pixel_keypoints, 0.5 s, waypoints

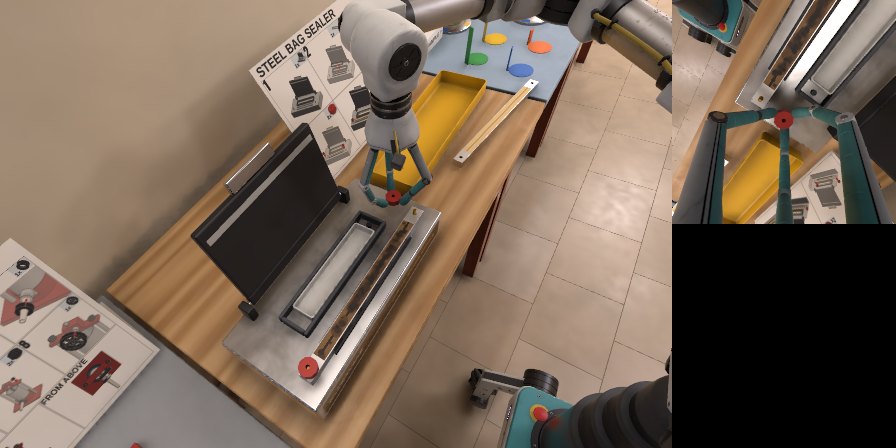R 107 -50 732, 13 60 79, -87 -31 38, 24, tips 0 -19 198, 16 9 198, -15 10 198. Base. Camera 1532, -13 -59 -79

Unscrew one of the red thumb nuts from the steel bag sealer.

R553402534559474533547465527t500507498i489493496m509493497 B500500500
